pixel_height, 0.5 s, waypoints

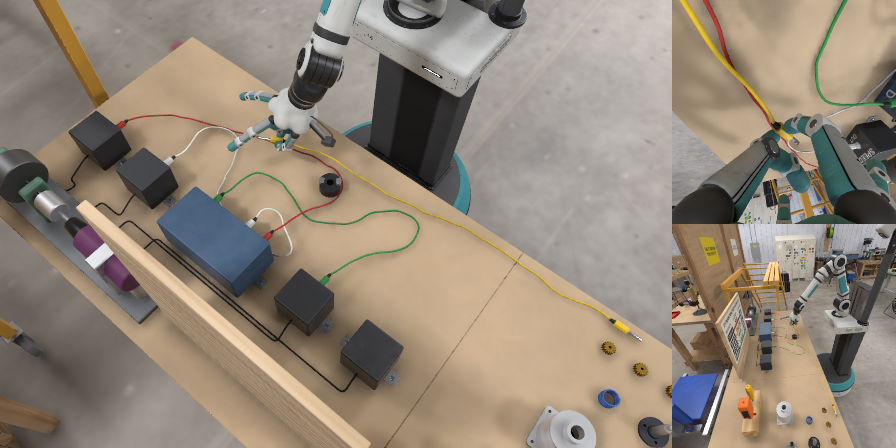R -116 941 726, -38 92 4, -92 -39 8, 158, tips 0 28 100, 12 -3 145, 69 96 129, -69 95 130, -12 -4 146. Base. Camera 1008, 1 88 48, 100 -1 0

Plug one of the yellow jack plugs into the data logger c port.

R249152067499458500499t500500500i493501497m499499501r500499500l507500497 B500500500
